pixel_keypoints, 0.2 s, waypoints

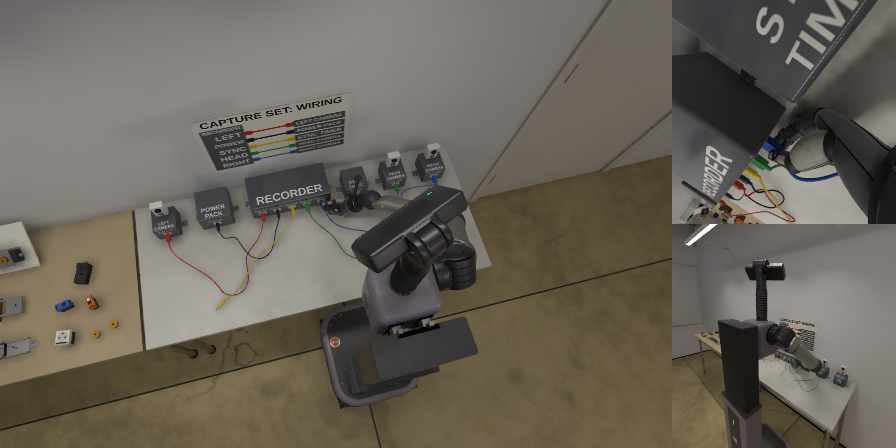R -46 -73 1619, -100 -7 6, 3 37 93, 6, tips 12 30 104, 18 48 105, 4 48 104, -8 36 47. Base. Camera 1514, 1 -38 -93

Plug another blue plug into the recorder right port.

R519474500487470503487472497t504523490i500488495m500489495r500499501 B500500500
